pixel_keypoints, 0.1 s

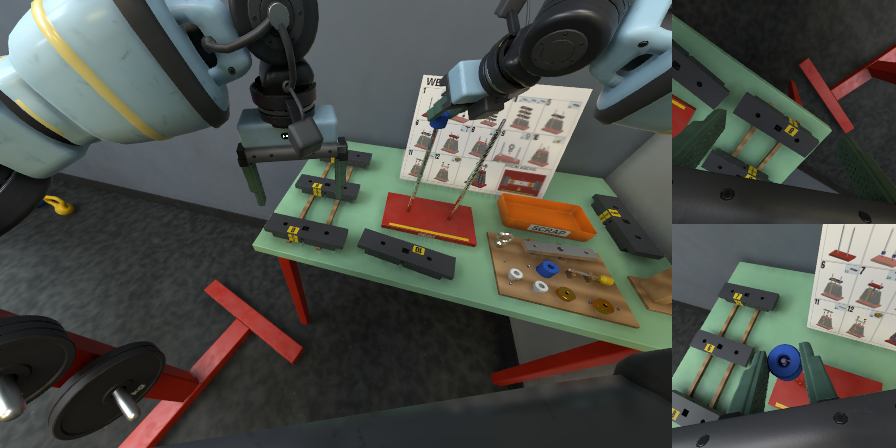R 205 -214 432, -17 -5 98, 97 -18 16, 31. L -56 -48 350, 0 66 75, -99 9 -8, 110. Base. Head -7 49. Camera 468, 0 -66 -75

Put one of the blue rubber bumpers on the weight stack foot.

R657283512599338514608336503 L451336500
